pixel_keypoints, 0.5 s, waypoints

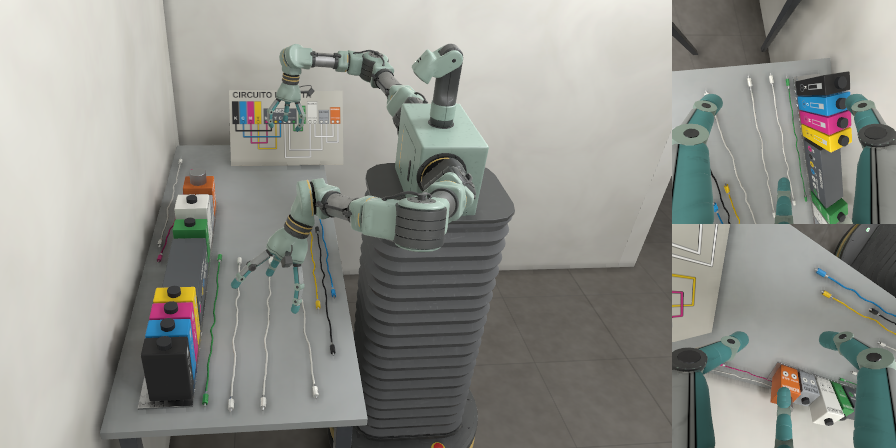R -183 -362 2139, -16 87 47, 4 48 -87, 89, tips 0 -53 146, 46 26 147, -46 26 146. L -155 143 1353, -44 84 31, -76 -17 -62, 142, tips 0 82 147, 71 -41 147, -71 -41 147. Base. Camera 1181, 4 -83 -56

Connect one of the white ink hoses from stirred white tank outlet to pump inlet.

R453321514449362511448377516t500500500i500500500m500500500 L453556523i500500500 B500500500
